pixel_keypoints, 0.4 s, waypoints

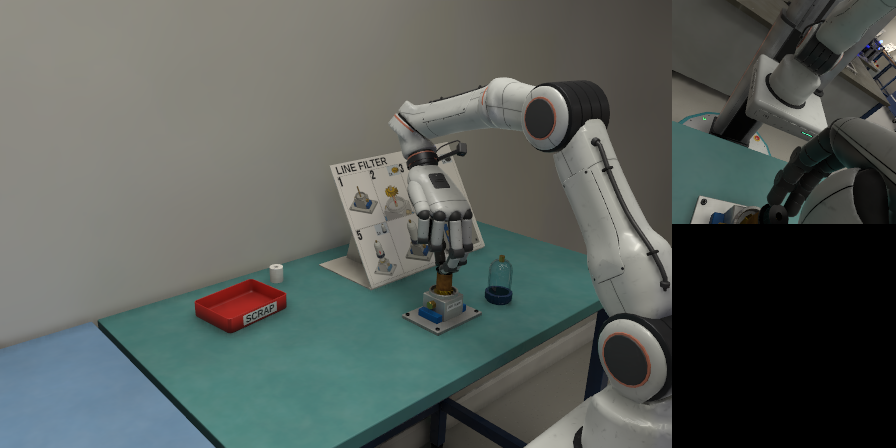R 222 75 1270, -2 95 30, 34 29 -90, 19, tips 23 47 176, 33 86 177, 8 88 177, -14 57 89, -30 57 80. Base. Camera 614, 0 -94 -33

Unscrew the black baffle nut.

R609470497602553488614554509t501521493i499492498m500488496r499501493l500502495 B501501500
